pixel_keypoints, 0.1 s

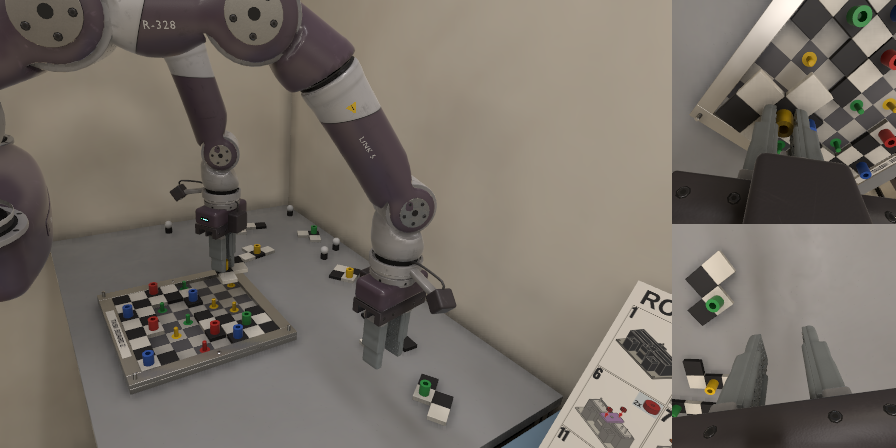R 67 178 666, -7 92 39, -73 22 -65, 34. L -220 75 921, -8 92 39, -42 32 -85, 16. Base. Camera 533, 7 -92 -39

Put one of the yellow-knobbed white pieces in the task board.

R556576500 L392484480390574488395567474 B500500500
